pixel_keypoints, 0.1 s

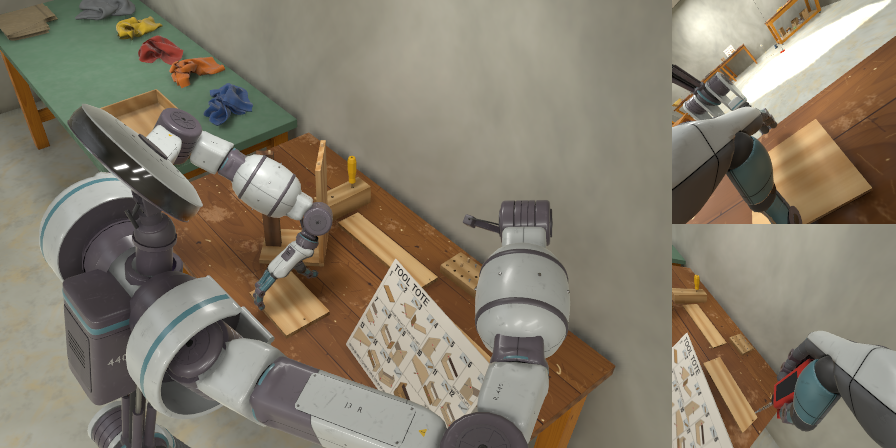R 371 93 1398, 1 76 66, 50 -57 65, 34, tips 7 29 151, 32 79 153, 7 88 154. L -142 195 1973, 6 78 62, 81 -40 43, 119, tips 21 38 136, 30 -153 137, 6 -154 138. Base. Camera 1500, -1 -75 -66

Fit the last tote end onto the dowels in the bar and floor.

R687500500674573503680556496t513546483i498476491m500479492 L448558507471588506432620507t500500499i500500500m500500500 B500500500
